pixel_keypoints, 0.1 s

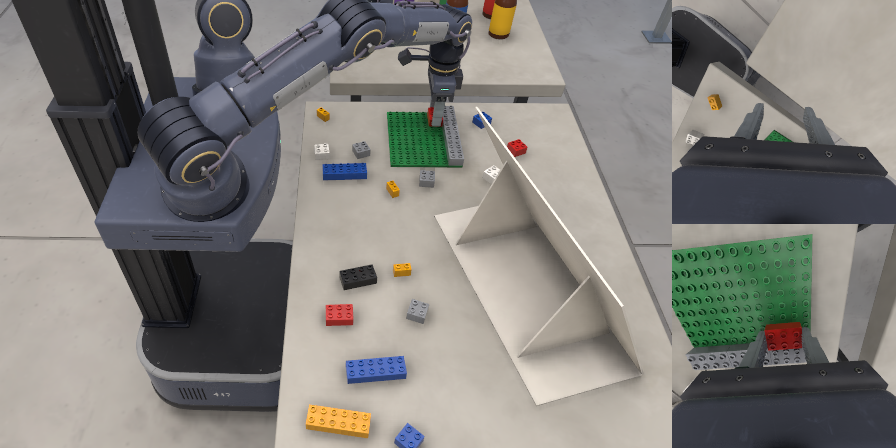R 234 -260 1328, 0 67 75, 2 -75 67, 46. L 74 -431 1361, 0 67 74, 84 -41 36, 55. Base. Camera 851, 0 -67 -75

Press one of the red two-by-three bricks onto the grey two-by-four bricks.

R605270501599347504596324499 L531162500 B500500500
